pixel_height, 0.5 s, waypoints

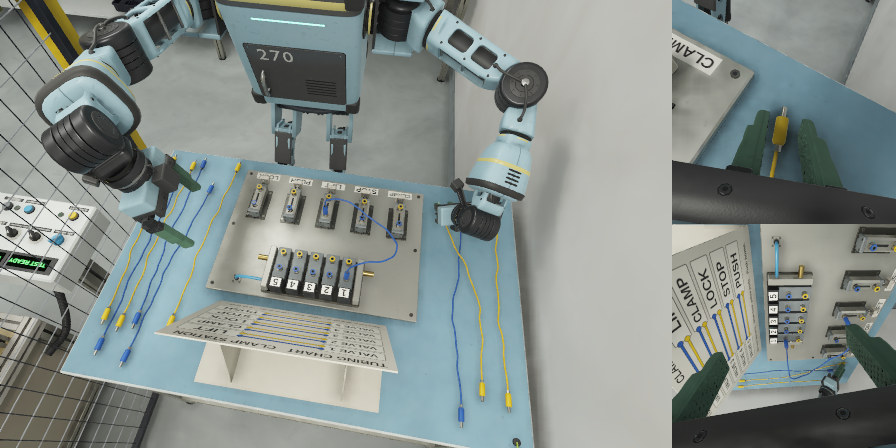R -258 571 364, 37 93 4, -9 -1 100, 110. L 319 886 592, -10 71 70, 99 1 14, 28. Base. Camera 911, 1 86 51, 100 -1 0

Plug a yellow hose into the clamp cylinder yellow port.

R188212339 L441208007499500500500 B500500500
